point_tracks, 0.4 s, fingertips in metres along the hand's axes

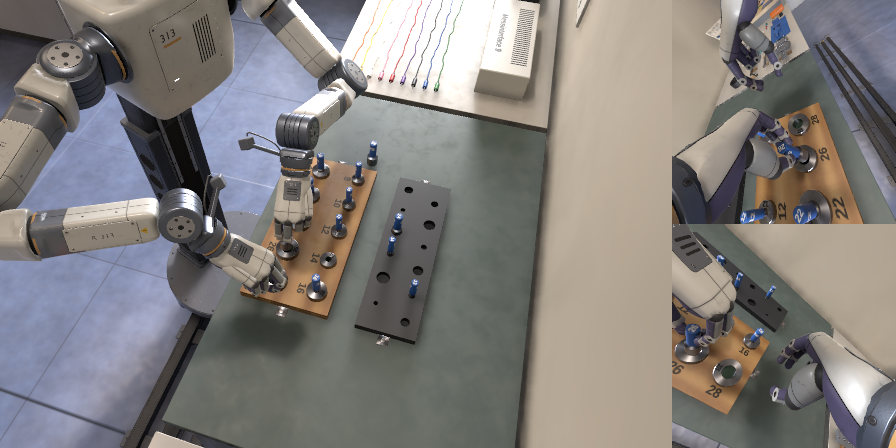R -148 108 984, 0 58 82, 97 21 -15, 36, tips 14 21 124, 24 72 125, 6 72 125, -9 40 66, -21 39 59. L -107 14 1102, -6 59 80, 6 -80 59, 10, tips 16 -34 124, 23 -60 125, 6 -58 125, -10 -43 55, -22 -41 51. Camera 1009, 0 -58 -82
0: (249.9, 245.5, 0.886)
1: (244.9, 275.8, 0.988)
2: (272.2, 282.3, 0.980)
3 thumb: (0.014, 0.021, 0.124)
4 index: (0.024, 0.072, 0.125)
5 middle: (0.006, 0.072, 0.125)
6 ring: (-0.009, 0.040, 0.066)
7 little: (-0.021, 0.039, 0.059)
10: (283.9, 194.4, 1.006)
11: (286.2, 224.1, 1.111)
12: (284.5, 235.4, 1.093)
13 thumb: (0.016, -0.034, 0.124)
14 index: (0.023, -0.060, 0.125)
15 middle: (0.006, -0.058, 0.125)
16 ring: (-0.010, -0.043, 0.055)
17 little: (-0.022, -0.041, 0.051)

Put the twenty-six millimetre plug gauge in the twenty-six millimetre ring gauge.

0: (250.0, 245.5, 0.886)
1: (245.0, 275.8, 0.988)
2: (272.4, 282.3, 0.980)
3 thumb: (0.015, 0.021, 0.124)
4 index: (0.024, 0.073, 0.125)
5 middle: (0.006, 0.073, 0.125)
10: (289.7, 197.2, 1.011)
11: (289.2, 227.9, 1.114)
12: (288.2, 235.4, 1.102)
13 thumb: (0.017, -0.045, 0.121)
14 index: (0.022, -0.054, 0.123)
15 middle: (0.006, -0.053, 0.122)
16 ring: (-0.010, -0.042, 0.056)
17 little: (-0.022, -0.041, 0.050)
